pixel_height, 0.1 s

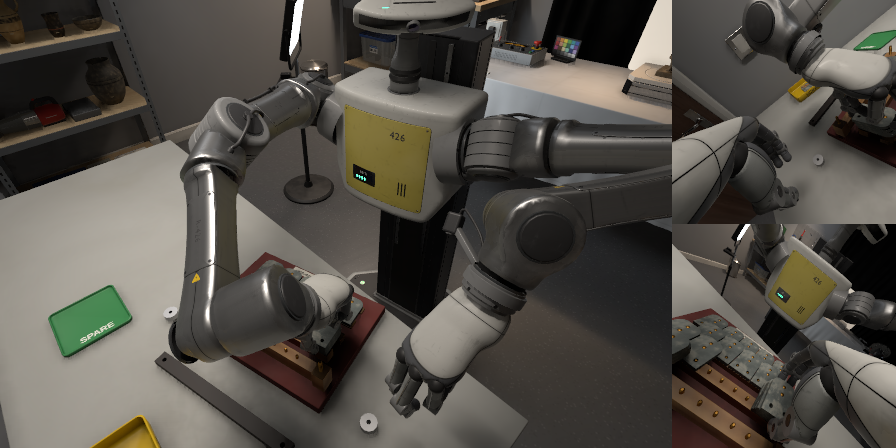R -39 514 361, 3 100 6, 51 -7 86, 52, tips 13 16 134, 26 85 135, 7 85 135, -11 45 63. L 92 462 239, 0 100 0, 79 0 61, 35, tips 14 -25 134, 25 -76 135, 7 -77 135, -11 -43 71. Base. Camera 589, -2 64 77, 100 4 0

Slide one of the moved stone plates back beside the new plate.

R322325079500500500485t500508499i500496500m500497499r500501499 L422382127500500500501t500500499i500500500m500500499r500500500 B500500500
